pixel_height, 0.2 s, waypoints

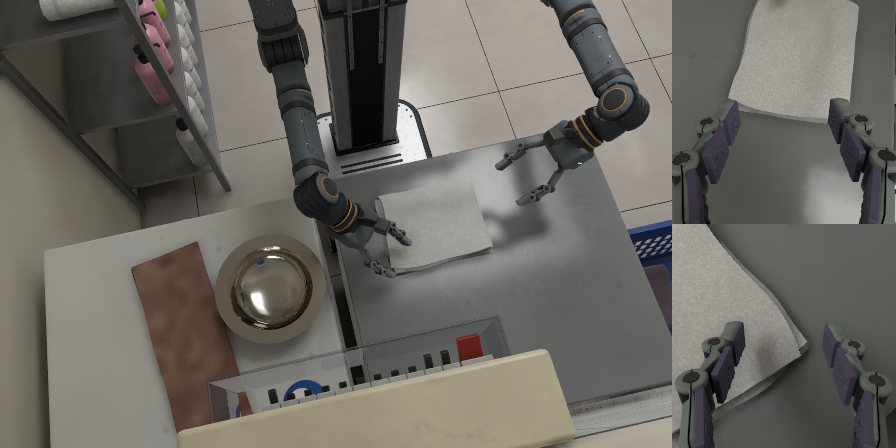R 54 1136 352, 64 71 -29, -45 5 -89, 62. L 283 1052 471, -69 67 -29, -40 -1 92, 70. Camera 1196, -5 94 35, 100 6 0

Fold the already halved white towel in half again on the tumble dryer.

R394261037500511500500 L513181144500500500500
